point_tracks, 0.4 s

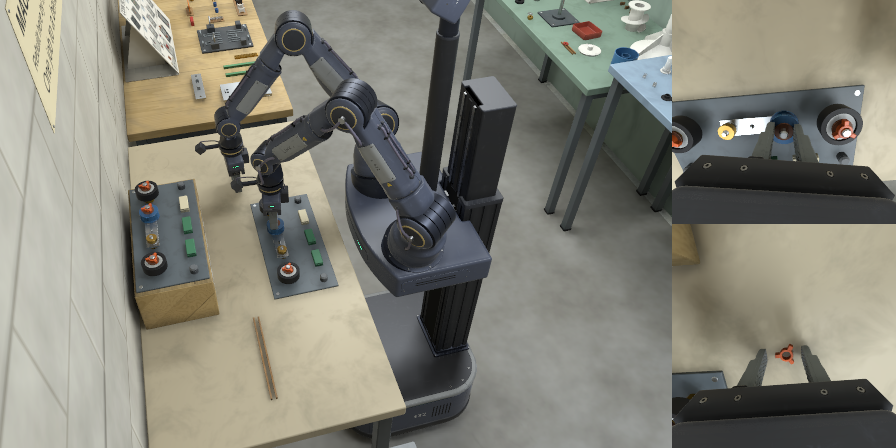R -299 -125 1929, 0 70 71, -29 -68 67, 48. L -170 -10 1755, 0 70 71, -9 -71 70, 26. Camera 1304, 0 -70 -71
0: (230.8, 150.1, 1.843)
1: (237.6, 188.7, 1.906)
2: (233.4, 174.1, 1.952)
10: (269.8, 186.9, 1.670)
11: (272.7, 213.5, 1.771)
12: (273.0, 225.5, 1.739)

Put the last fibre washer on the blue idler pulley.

0: (230.8, 150.0, 1.843)
1: (236.2, 183.7, 1.921)
2: (234.8, 178.8, 1.936)
10: (269.9, 186.7, 1.670)
11: (272.9, 211.8, 1.775)
12: (273.4, 226.8, 1.735)
